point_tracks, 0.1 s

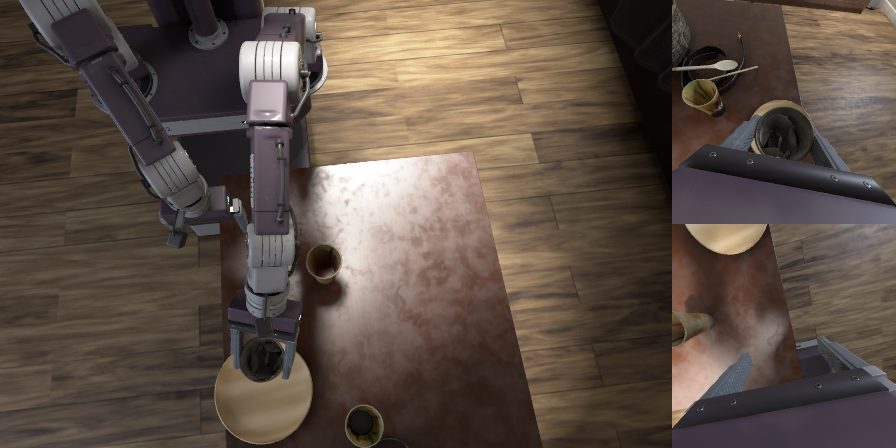R -244 8 925, 0 33 94, -99 10 -4, 110. L -130 249 819, -13 84 53, -98 -19 6, 78. Camera 1038, 0 -33 -94
0: (196.0, 204.6, 0.811)
1: (245.4, 223.6, 0.927)
2: (180.1, 230.3, 0.922)
10: (264.7, 314.1, 0.755)
11: (235.0, 357.9, 0.822)
12: (288.4, 369.3, 0.816)

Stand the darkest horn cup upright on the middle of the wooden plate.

0: (196.1, 204.6, 0.812)
1: (245.5, 223.6, 0.927)
2: (180.2, 230.3, 0.922)
10: (253.9, 340.2, 0.768)
11: (231.1, 385.0, 0.832)
12: (279.3, 390.9, 0.829)
